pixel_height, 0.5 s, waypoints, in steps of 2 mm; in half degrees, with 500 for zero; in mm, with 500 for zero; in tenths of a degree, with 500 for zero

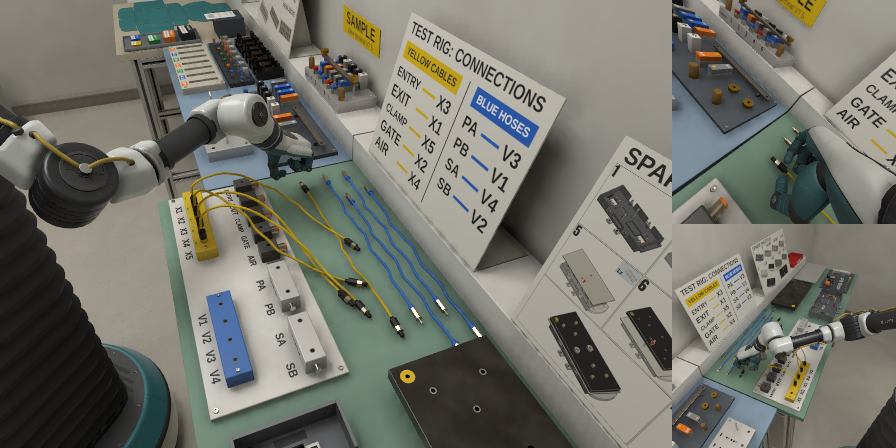R -102 580 867, -4 100 8, 78 -1 63, 9, tips 17 30 106, 18 64 108, 7 44 74, -10 40 66, -21 39 59. Base. Camera 1480, 0 64 77, 100 0 0

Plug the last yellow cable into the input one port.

R300181441513515512499t499500500i500500500m500500500r500500500l500500500 B500500500
